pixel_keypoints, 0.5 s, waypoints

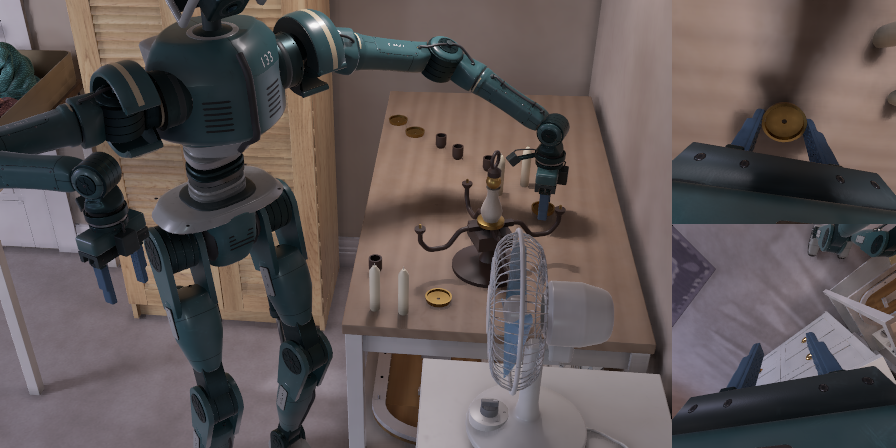R -355 104 1442, 10 86 49, 58 -45 68, 60. L 497 -38 2039, 4 84 55, 30 -53 79, 54. Base. Camera 1940, -3 -84 -54

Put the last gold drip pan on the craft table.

L709415503706470502703492505 B500500500
